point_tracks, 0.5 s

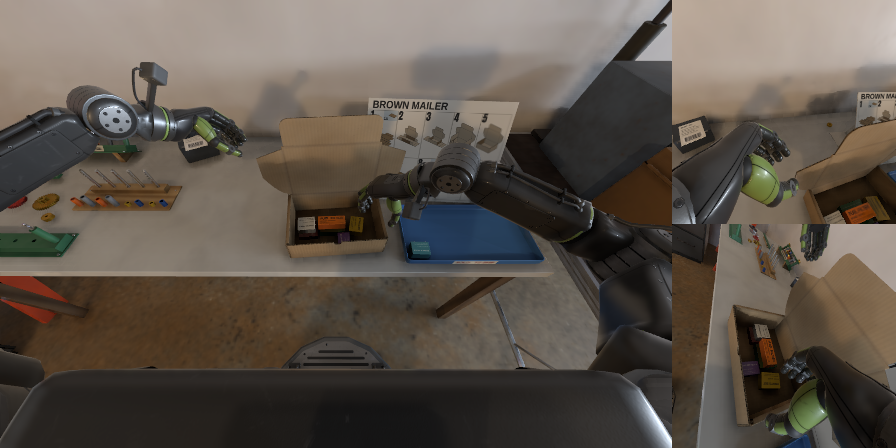R 103 -23 568, -1 57 82, -80 -50 34, 62, tips 15 8 124, 21 85 126, 4 85 125, -13 85 122, -27 87 110. L -227 -184 531, 64 40 66, 8 82 -57, 33, tips 15 -23 124, 21 -70 126, 4 -70 125, -12 -70 122, -28 -72 109. Base. Head 0 55. Camera 1299, 0 -57 -82
0: (385.5, 178.7, 0.469)
1: (390.9, 222.1, 0.554)
2: (362.6, 206.1, 0.582)
3: (0.015, 0.008, 0.124)
4: (0.021, 0.085, 0.126)
5: (0.004, 0.085, 0.125)
6: (-0.013, 0.085, 0.122)
7: (-0.027, 0.087, 0.110)
10: (181.4, 106.2, 0.452)
11: (235.4, 151.2, 0.516)
12: (239.1, 137.2, 0.546)
13: (0.015, -0.023, 0.124)
14: (0.021, -0.070, 0.126)
15: (0.004, -0.070, 0.125)
16: (-0.012, -0.070, 0.122)
17: (-0.028, -0.072, 0.109)
base: (0.000, 0.000, 0.000)
head: (0.001, 0.960)

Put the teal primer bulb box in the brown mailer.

0: (425.9, 189.6, 0.469)
1: (426.6, 227.0, 0.561)
2: (393.3, 219.1, 0.574)
4: (0.021, 0.085, 0.125)
5: (0.004, 0.086, 0.125)
6: (-0.013, 0.086, 0.122)
10: (181.4, 106.0, 0.452)
11: (235.5, 151.0, 0.516)
12: (239.1, 137.1, 0.546)
13: (0.016, -0.022, 0.124)
16: (-0.012, -0.070, 0.121)
17: (-0.028, -0.073, 0.109)
head: (0.000, 0.959)
